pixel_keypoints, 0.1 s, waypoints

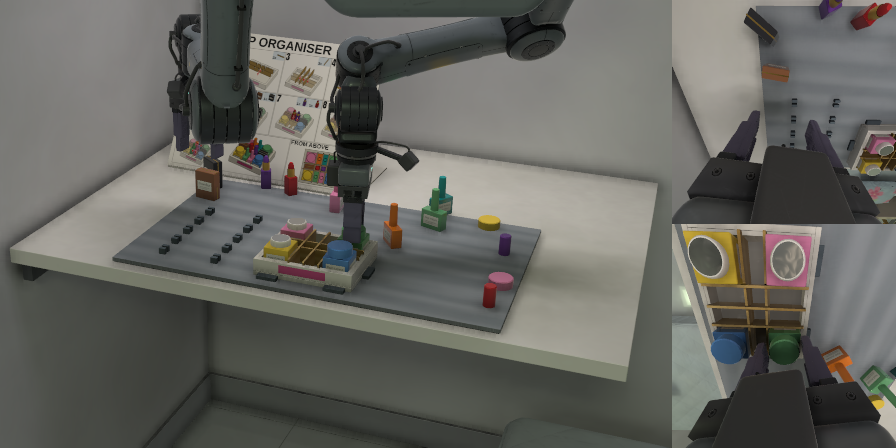R 29 7 1722, -3 92 40, 11 -40 91, 48. L -249 -140 1884, -3 92 40, 87 22 -44, 66. Base. Camera 767, 3 -92 -40

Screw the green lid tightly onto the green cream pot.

R519404500514518498518491502 L362289500 B500500500
